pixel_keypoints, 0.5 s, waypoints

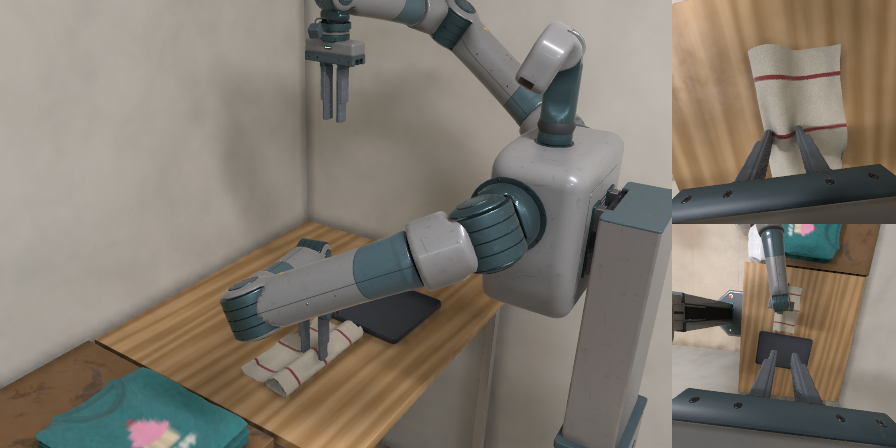R -4 -244 1501, -1 91 42, -80 -25 54, 26. L -53 306 1624, 0 91 41, -80 -25 55, 43. Base. Camera 985, 0 -91 -42

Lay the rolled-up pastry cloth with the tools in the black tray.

R498256500 L477623500468681499486692501 B500500500
